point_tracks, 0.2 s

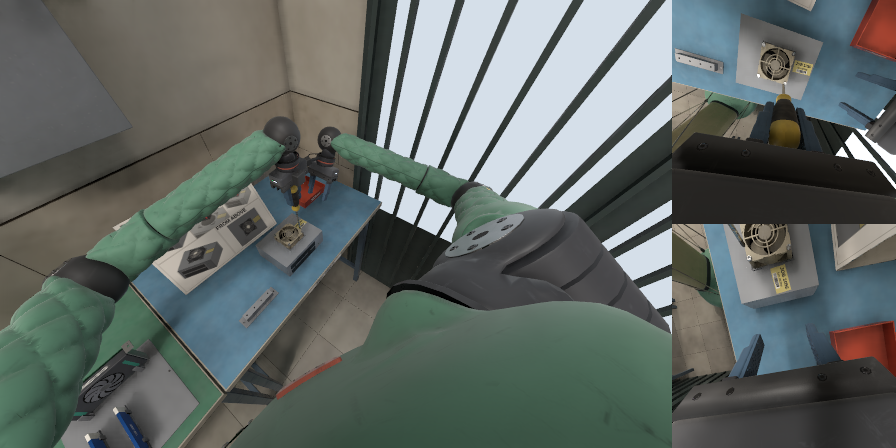R -73 -119 884, -25 84 48, -81 -45 37, 60. L -133 -81 706, -1 63 77, 54 -65 54, 29. Base. Head -38 50. Camera 770, 0 -64 -77
0: (323.4, 163.5, 0.826)
1: (324.6, 197.1, 0.869)
2: (308.8, 189.0, 0.898)
10: (286.9, 165.4, 0.613)
11: (297.8, 192.7, 0.719)
12: (287.8, 201.8, 0.693)
base: (0.000, 0.000, 0.000)
head: (-0.664, 0.872)

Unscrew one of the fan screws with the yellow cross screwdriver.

0: (323.5, 163.5, 0.826)
1: (324.7, 197.1, 0.869)
2: (308.9, 188.9, 0.898)
10: (286.7, 165.4, 0.614)
11: (295.4, 195.4, 0.711)
12: (290.6, 198.7, 0.702)
base: (0.000, 0.000, 0.001)
